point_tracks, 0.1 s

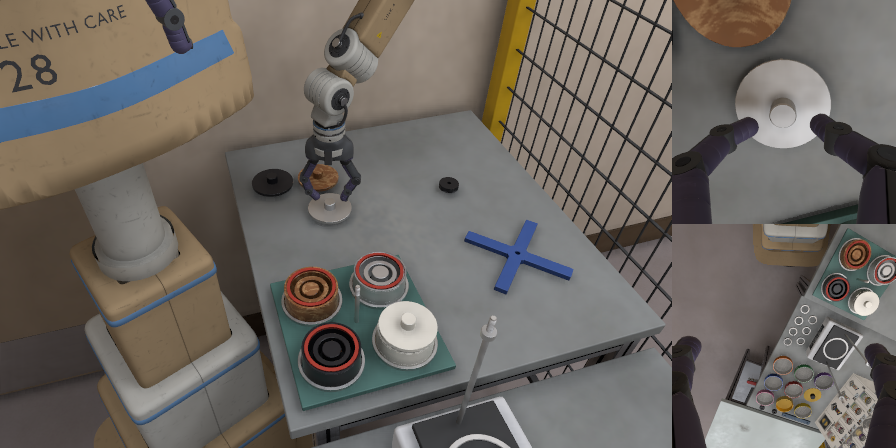R -178 -113 364, 0 72 69, 78 -44 45, 126, tips 0 -74 146, 0 74 147. L -12 -61 1069, 0 72 69, 100 4 -4, 41, tips 0 29 146, 0 -28 146. Base. Camera 740, -1 -72 -69
0: (6.0, -145.3, 0.282)
1: (-33.1, 96.2, 0.331)
2: (176.8, 34.1, 0.397)
3: (0.000, -0.074, 0.146)
4: (0.000, 0.074, 0.147)
10: (328.3, 145.2, 0.986)
11: (343.7, 193.9, 1.068)
12: (314.2, 192.8, 1.070)
13: (0.000, 0.029, 0.146)
14: (0.000, -0.028, 0.146)
base: (0.000, 0.000, 0.000)

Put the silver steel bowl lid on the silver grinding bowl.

0: (5.6, -145.8, 0.282)
1: (-33.1, 95.8, 0.331)
2: (176.7, 33.6, 0.398)
10: (328.0, 146.7, 0.988)
11: (343.3, 195.2, 1.070)
12: (314.0, 194.1, 1.073)
13: (0.000, 0.030, 0.147)
14: (0.000, -0.028, 0.147)
